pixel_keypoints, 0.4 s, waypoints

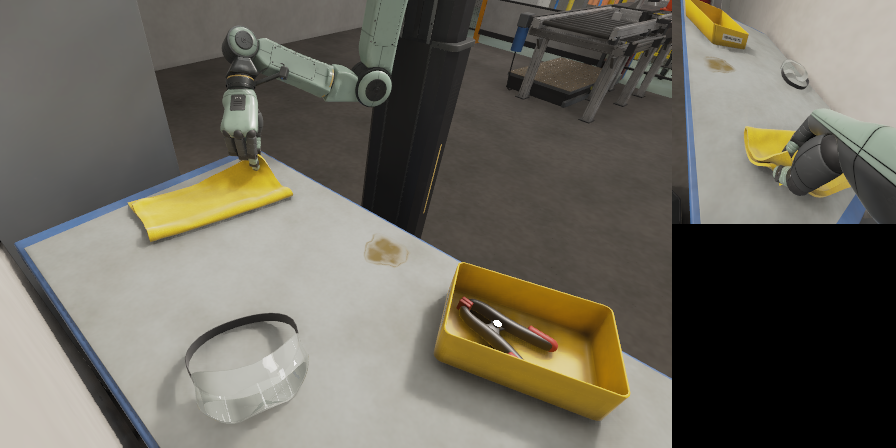R -196 -150 896, 3 77 63, -3 63 -77, 0, tips 20 46 147, 22 67 149, 8 54 76, -13 52 68. Camera 525, 5 -77 -64

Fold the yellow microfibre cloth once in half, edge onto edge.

R410342515420408514419414514t501511496i502490496m500499501r500500500
